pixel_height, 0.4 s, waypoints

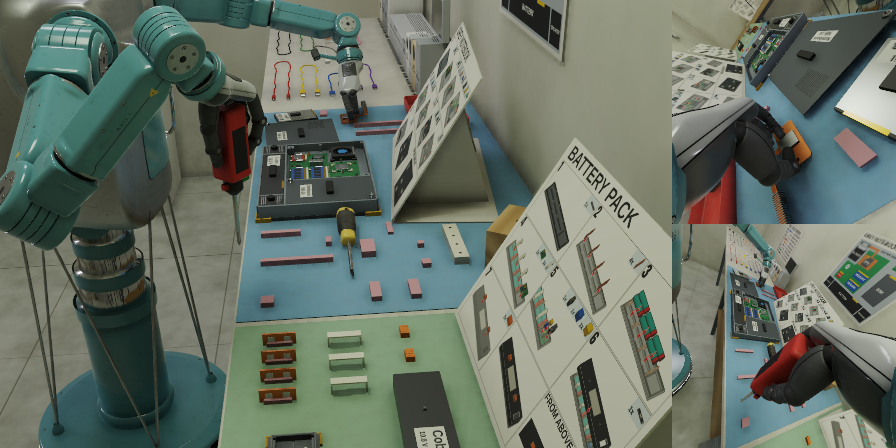R -162 386 1013, -3 99 15, 58 -10 81, 35, tips 15 13 124, 22 63 126, 3 64 125. L 11 621 1797, 8 100 1, -4 -1 100, 8, tips 18 -30 106, 18 -63 107, 6 -44 67. Base. Camera 624, -2 45 89, 100 5 0

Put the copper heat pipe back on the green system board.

R233147240500500500485t505544486i498472487m501485493 L350105036500500500492t501489494i502511495m500500497 B500500500
